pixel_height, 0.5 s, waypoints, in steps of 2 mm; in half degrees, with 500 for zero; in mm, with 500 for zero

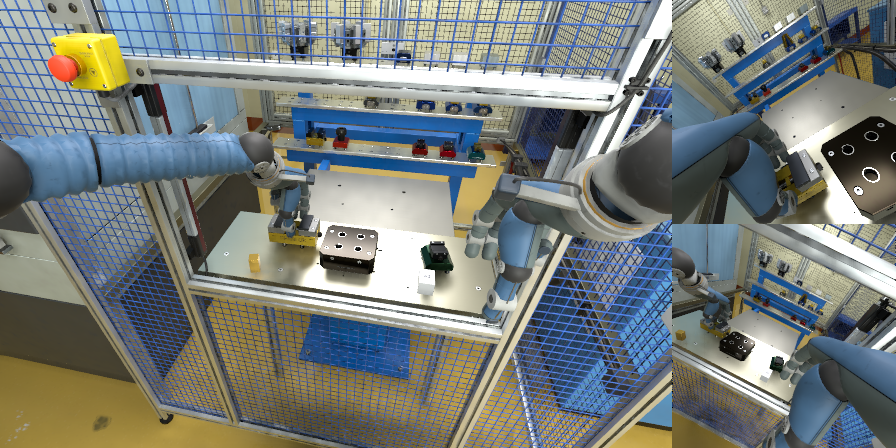R 243 405 403, -13 99 1, 20 1 98, 111, tips 27 4 198, 42 139 200, 11 144 200, -18 64 107. L -118 601 807, 0 100 0, -17 0 -99, 58, tips 26 -35 197, 41 -119 200, 12 -119 199, -19 -68 92. Camera 1607, 0 60 80, 100 0 0

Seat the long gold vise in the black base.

R431235610506500522487t500508500i500497500m500493500r500500500 L293223500500500501541t501523501i500482500m499482500r500503513
